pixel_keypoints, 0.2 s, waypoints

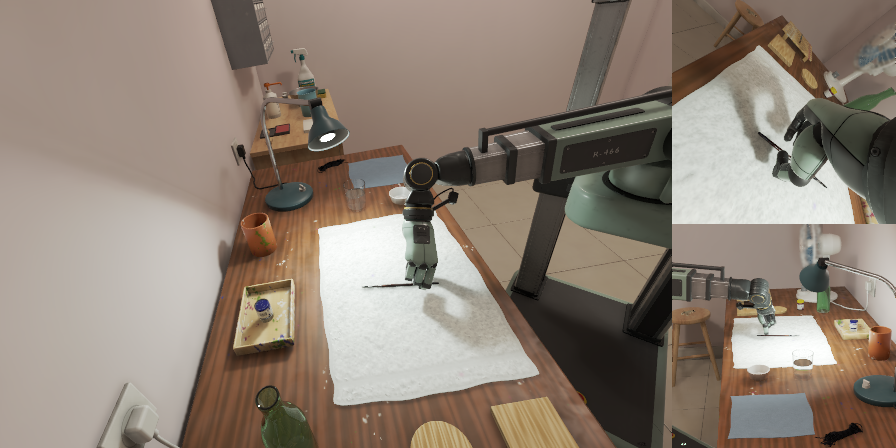R 185 127 725, -4 80 59, -3 59 -81, 8, tips 18 30 107, 18 63 108, 6 43 74, -10 40 66. Camera 567, -14 -80 -58

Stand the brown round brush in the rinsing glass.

R591526501579578505583595497t500501499i500500500m500500500r500500499
